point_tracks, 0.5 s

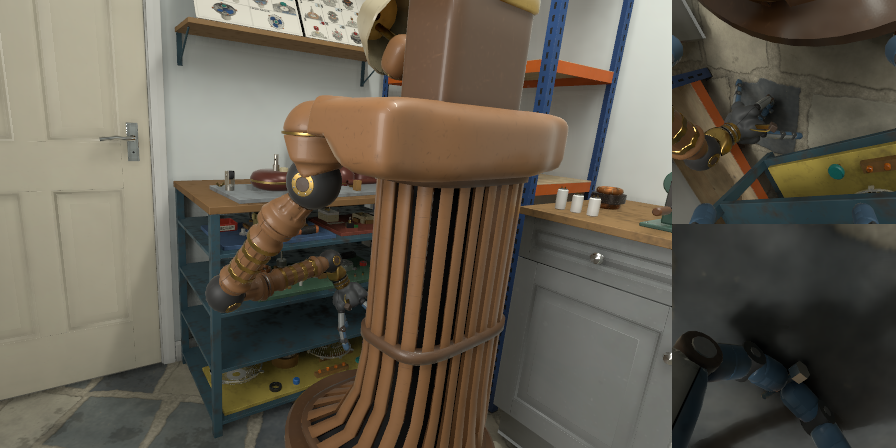R 368 738 1783, -6 97 24, 53 -17 83, 1, tips 0 -10 162, 137 0 165, 0 10 162, -137 0 166. L 105 375 1507, 44 87 22, -64 48 -60, 195, tips 0 110 179, 110 0 179, 0 -110 179, -110 0 179. Base. Camera 1123, 6 -97 -24
0: (422.5, 368.1, 1.754)
1: (418.7, 393.8, 1.774)
2: (420.4, 391.4, 1.791)
3: (0.000, -0.010, 0.162)
4: (0.137, 0.000, 0.165)
5: (0.000, 0.010, 0.162)
6: (-0.137, 0.000, 0.166)
10: (349.3, 298.0, 1.480)
11: (345.3, 344.3, 1.442)
12: (380.2, 307.3, 1.572)
13: (0.000, 0.110, 0.179)
14: (0.110, 0.000, 0.179)
15: (0.000, -0.110, 0.179)
16: (-0.110, 0.000, 0.179)
base: (0.000, 0.000, 0.000)

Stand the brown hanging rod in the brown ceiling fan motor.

0: (422.6, 366.7, 1.752)
1: (418.9, 392.4, 1.772)
2: (420.6, 390.0, 1.789)
3: (0.000, -0.008, 0.161)
4: (0.128, 0.000, 0.171)
5: (0.000, 0.007, 0.160)
6: (-0.132, 0.000, 0.169)
10: (349.3, 298.0, 1.481)
11: (345.3, 344.2, 1.442)
12: (380.2, 307.3, 1.572)
13: (0.000, 0.109, 0.179)
14: (0.109, 0.000, 0.179)
15: (0.000, -0.109, 0.179)
16: (-0.109, 0.000, 0.180)
